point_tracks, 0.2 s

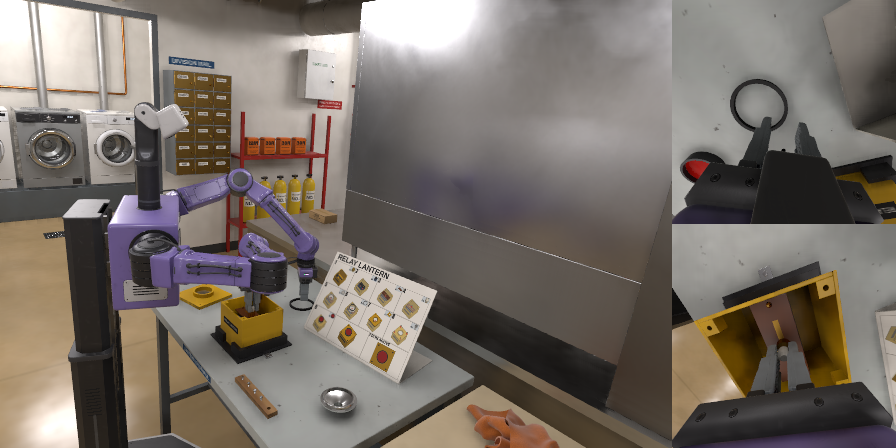R -276 273 1443, -8 96 28, 85 -8 52, 15. L -125 275 1695, -8 96 28, 16 29 -94, 36. Base. Camera 809, 8 -96 -28
0: (252.1, 272.1, 1.410)
1: (246.0, 306.8, 1.434)
2: (256.1, 304.9, 1.452)
10: (304.4, 265.2, 1.662)
11: (303.3, 297.3, 1.668)
12: (302.0, 290.9, 1.721)
base: (0.000, 0.000, 0.000)

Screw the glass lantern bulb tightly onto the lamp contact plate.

0: (252.2, 272.1, 1.410)
1: (246.6, 305.6, 1.442)
2: (255.7, 306.0, 1.445)
